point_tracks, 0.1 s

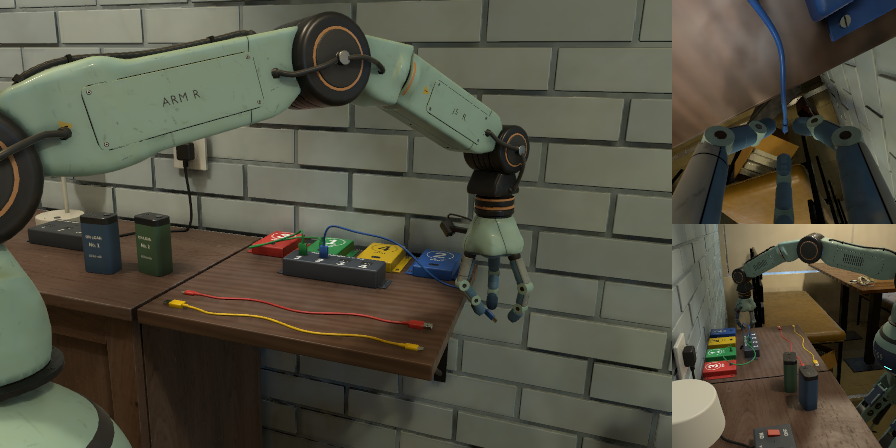R 250 131 934, 3 98 22, 98 -7 19, 36, tips 0 -19 147, 17 9 146, -34 20 149. Base. Camera 1159, 1 -97 -26
0: (492.4, 231.7, 0.907)
1: (474.0, 305.9, 0.929)
2: (506.2, 302.5, 0.939)
3: (0.000, -0.019, 0.147)
4: (0.017, 0.009, 0.146)
5: (-0.034, 0.020, 0.149)
base: (0.000, 0.000, 0.000)

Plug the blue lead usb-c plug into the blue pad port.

0: (491.9, 235.9, 0.910)
1: (473.0, 309.9, 0.930)
2: (506.6, 306.5, 0.941)
5: (-0.037, 0.022, 0.149)
